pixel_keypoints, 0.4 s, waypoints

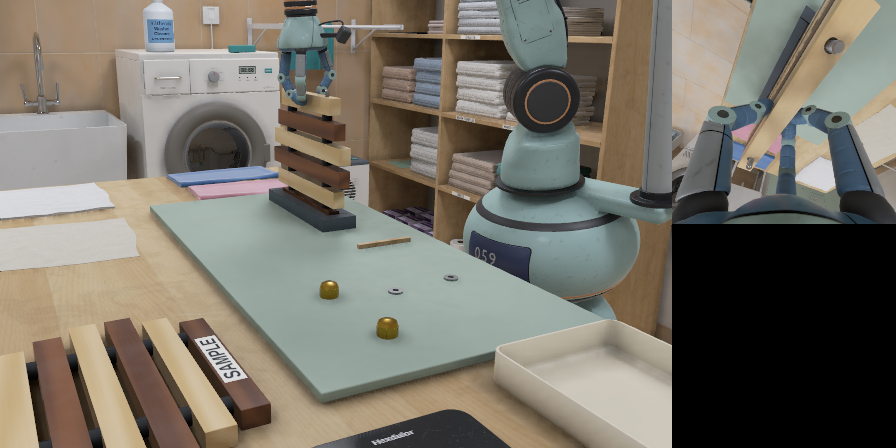R -55 -232 1266, 5 95 30, -89 18 -41, 15, tips 0 -22 147, 6 11 141, -6 11 142. Base. Camera 363, 1 -96 -28

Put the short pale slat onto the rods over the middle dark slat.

R466214500505307519432320481t500446503i563529507m443526507
